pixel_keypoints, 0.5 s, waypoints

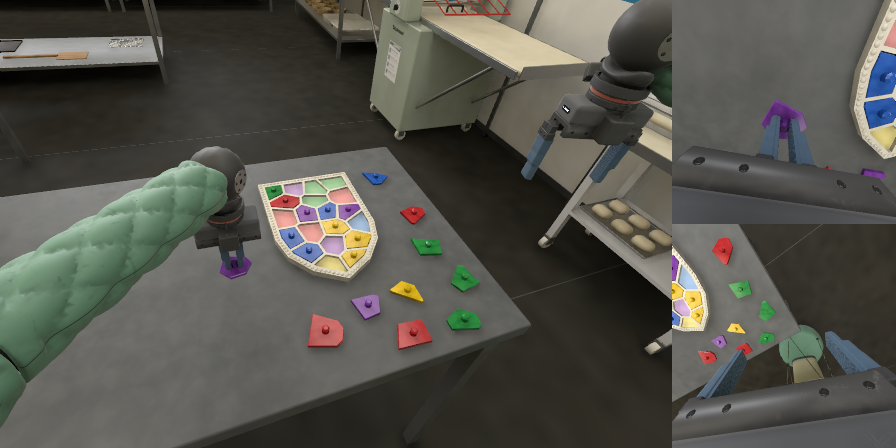R 376 -85 574, -7 72 69, 100 4 7, 110. L -201 73 687, -8 72 69, 95 -16 27, 13. Base. Camera 615, 8 -72 -69

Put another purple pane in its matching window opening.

R770318500 L411476519423545508411539527 B500500500
